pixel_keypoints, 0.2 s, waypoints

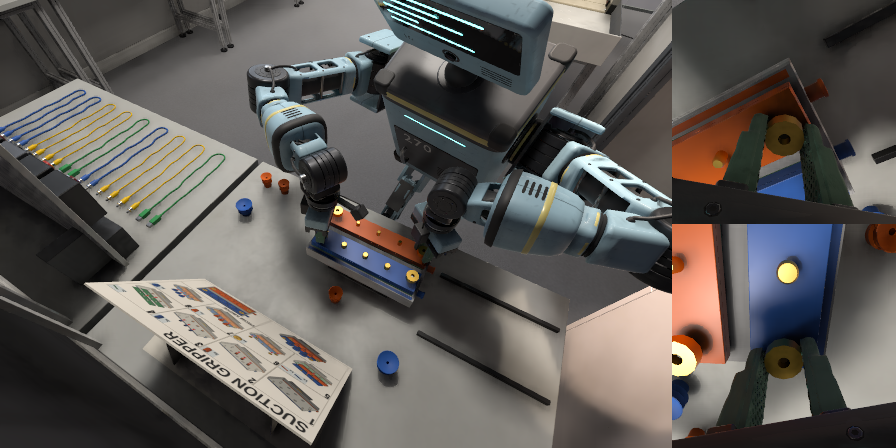R -33 19 741, -4 57 82, -23 80 -56, 27. L 203 64 721, -2 57 82, 34 77 -53, 27. Base. Camera 729, 3 -58 -82

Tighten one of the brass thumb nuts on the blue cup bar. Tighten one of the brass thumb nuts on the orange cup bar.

R486464499491504493481518505 L601496499587550503586529496 B500500500
